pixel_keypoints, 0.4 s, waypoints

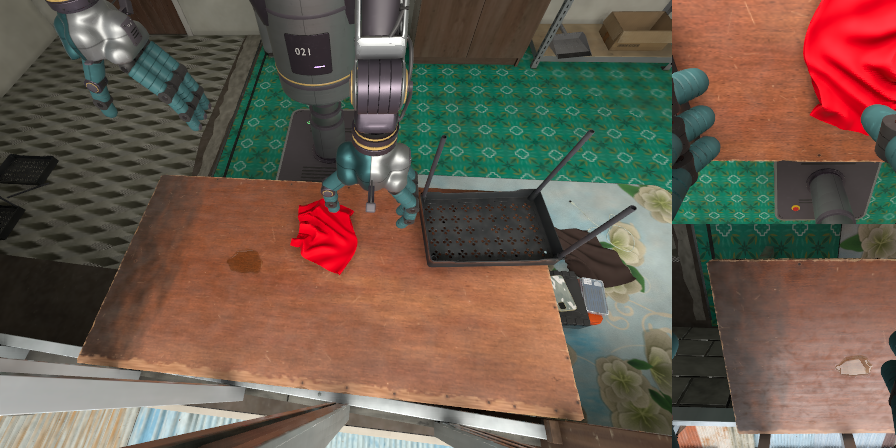R -447 -280 747, 5 49 87, 99 6 -10, 202, tips 0 -119 232, 37 116 235, 0 116 235, -37 116 235. L 84 -44 776, 6 48 88, -99 -6 10, 143, tips 0 91 232, 37 -80 234, 0 -80 234, -37 -80 234. Camera 803, -5 -48 -88

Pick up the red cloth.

R283260499274327500360330501t500500500i500500500 L489440532467479525520483529t500485499i500513500m500513500r500513500
